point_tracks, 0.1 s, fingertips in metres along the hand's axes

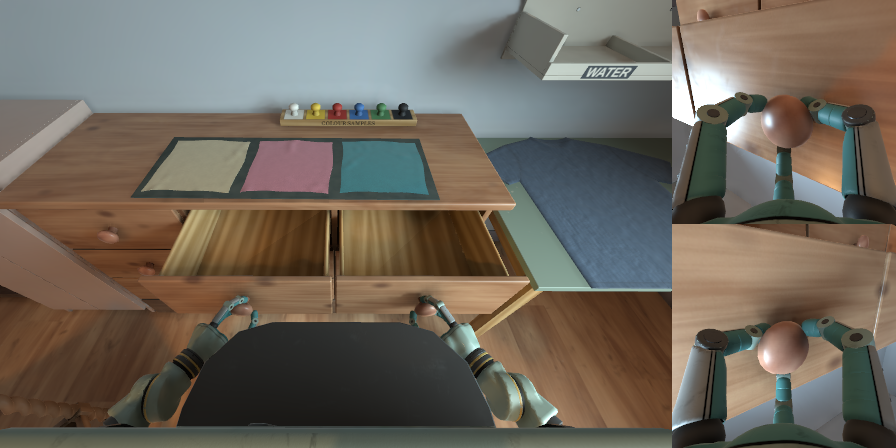R 227 216 677, -46 -49 74, -80 -14 -59, 36, tips 0 -23 144, 26 15 145, -22 12 144. L -237 215 674, 45 -49 74, -80 14 58, 37, tips 0 27 145, 26 -14 145, -21 -12 145. Base. Head 0 50. Camera 1389, 0 -64 -77
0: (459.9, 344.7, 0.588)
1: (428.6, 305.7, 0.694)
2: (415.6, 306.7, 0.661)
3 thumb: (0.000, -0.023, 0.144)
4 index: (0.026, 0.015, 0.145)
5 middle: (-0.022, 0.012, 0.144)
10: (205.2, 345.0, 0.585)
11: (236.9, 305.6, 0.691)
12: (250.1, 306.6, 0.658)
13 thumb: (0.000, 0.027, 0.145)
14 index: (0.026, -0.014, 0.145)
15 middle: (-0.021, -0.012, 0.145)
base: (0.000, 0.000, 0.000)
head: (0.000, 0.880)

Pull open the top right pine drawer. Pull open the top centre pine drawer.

0: (460.1, 345.2, 0.587)
1: (429.3, 305.9, 0.694)
2: (415.6, 306.9, 0.660)
3 thumb: (0.000, -0.026, 0.144)
4 index: (0.027, 0.016, 0.145)
5 middle: (-0.023, 0.013, 0.144)
10: (205.2, 345.6, 0.585)
11: (236.5, 305.8, 0.691)
12: (250.1, 306.8, 0.657)
13 thumb: (0.000, 0.029, 0.145)
14 index: (0.027, -0.015, 0.145)
15 middle: (-0.022, -0.013, 0.145)
